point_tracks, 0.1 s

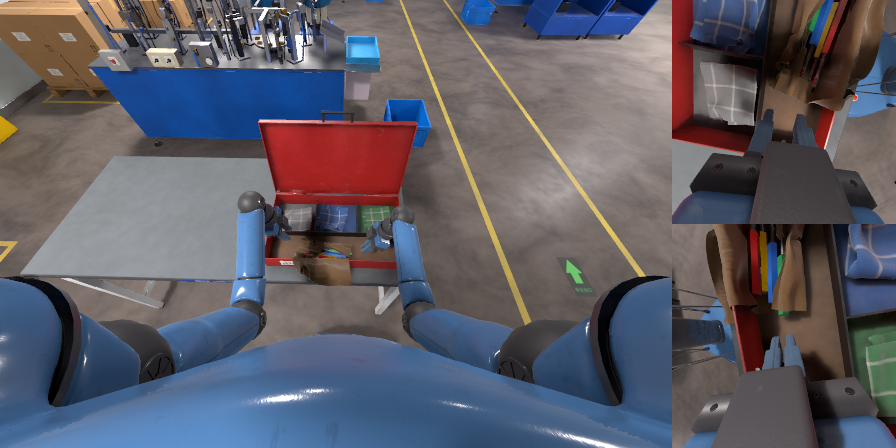R 116 98 889, -45 54 71, 2 -79 61, 8. L -188 35 854, 27 43 86, -3 90 -44, 30. Base. Head 0 58. Camera 1671, 0 -53 -85
0: (382.5, 232.2, 0.804)
1: (364.6, 250.8, 0.880)
2: (364.1, 244.7, 0.898)
10: (269.1, 218.1, 0.750)
11: (284.8, 238.3, 0.843)
12: (286.5, 226.2, 0.865)
base: (0.000, 0.000, 0.000)
head: (-0.001, 1.013)

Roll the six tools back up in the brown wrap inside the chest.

0: (379.3, 233.0, 0.820)
1: (362.5, 252.3, 0.894)
2: (362.2, 246.4, 0.913)
10: (269.0, 218.1, 0.750)
11: (284.8, 238.3, 0.843)
12: (286.5, 226.2, 0.865)
